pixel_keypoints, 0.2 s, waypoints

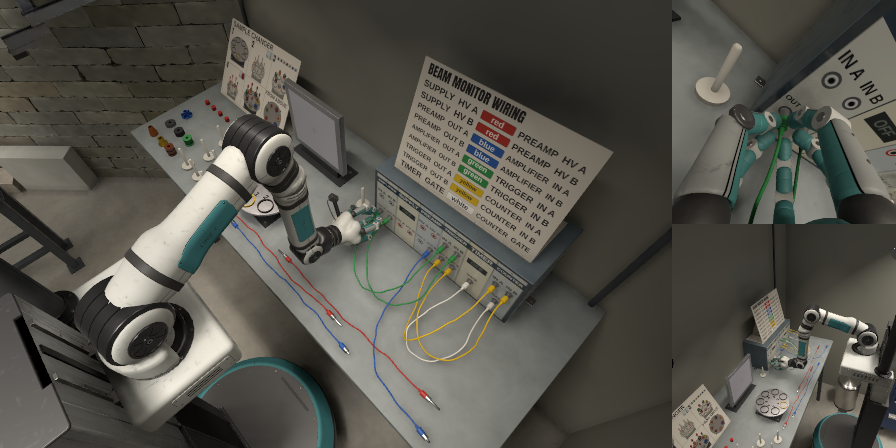R 110 -20 1204, 75 -33 57, 59 73 -35, 20, tips 0 -19 146, 18 -6 146, 11 15 146, -10 14 146, -18 -5 146. Base. Camera 1064, -7 -56 -82

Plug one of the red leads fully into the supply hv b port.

R504501474527475487539497480t500491501i510497501m506509501r494509501l491497501 B500500500
